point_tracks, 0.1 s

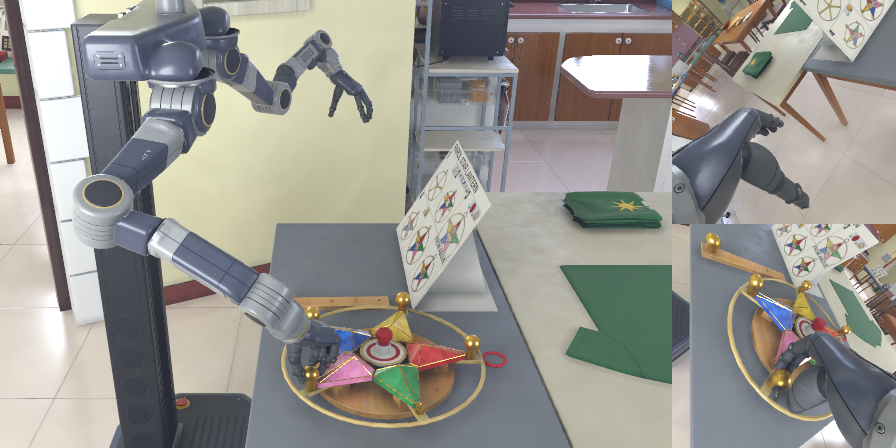R -48 265 1303, -1 90 43, 63 -33 70, 21, tips 14 28 124, 24 64 125, 5 66 125, -10 44 55, -22 42 51. L 38 -334 2241, -1 91 42, -91 -19 38, 96, tips 15 12 123, 21 -106 124, 4 -106 125, -13 -107 122, -28 -104 102. Base. Camera 1650, 1 -91 -43
0: (307.5, 313.7, 1.251)
1: (300.6, 375.9, 1.288)
2: (315.7, 365.0, 1.317)
3: (0.014, 0.028, 0.124)
4: (0.024, 0.064, 0.125)
5: (0.005, 0.066, 0.125)
6: (-0.010, 0.044, 0.055)
7: (-0.022, 0.042, 0.051)
10: (348.1, 76.7, 2.190)
11: (330.4, 112.7, 2.263)
12: (364.6, 117.7, 2.219)
13: (0.015, 0.012, 0.123)
14: (0.021, -0.106, 0.124)
15: (0.004, -0.106, 0.125)
16: (-0.013, -0.107, 0.122)
17: (-0.028, -0.104, 0.102)
base: (0.000, 0.000, 0.000)

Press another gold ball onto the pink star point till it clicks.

0: (307.4, 313.0, 1.251)
1: (303.2, 373.3, 1.293)
2: (313.0, 366.3, 1.312)
3: (0.017, 0.049, 0.117)
4: (0.022, 0.053, 0.122)
5: (0.006, 0.054, 0.120)
6: (-0.010, 0.043, 0.056)
7: (-0.021, 0.041, 0.052)
10: (348.2, 76.6, 2.190)
11: (330.4, 112.6, 2.263)
12: (364.7, 117.6, 2.219)
